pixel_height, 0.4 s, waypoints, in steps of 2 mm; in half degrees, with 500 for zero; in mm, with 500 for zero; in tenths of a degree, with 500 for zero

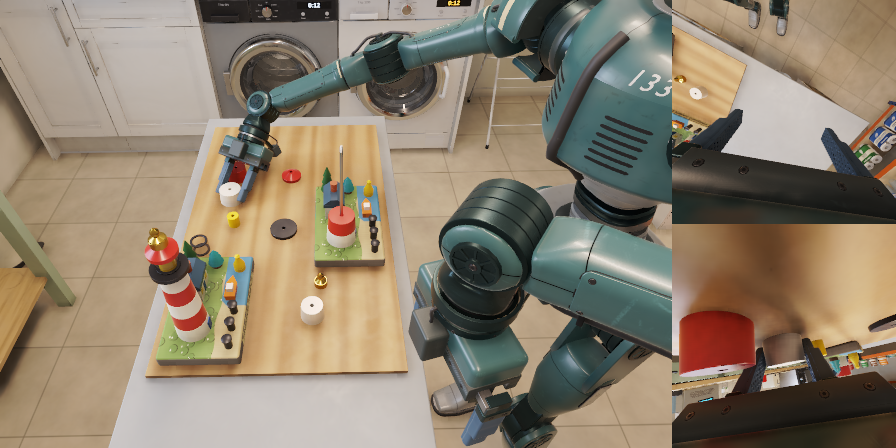R -245 714 790, -36 64 -68, 88 -1 -47, 50. L 107 446 218, 0 100 0, 27 0 -96, 110. Base. Camera 1595, -1 72 69, 100 1 0

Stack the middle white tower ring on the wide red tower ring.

R227176463501499501490 L446373574 B500500500
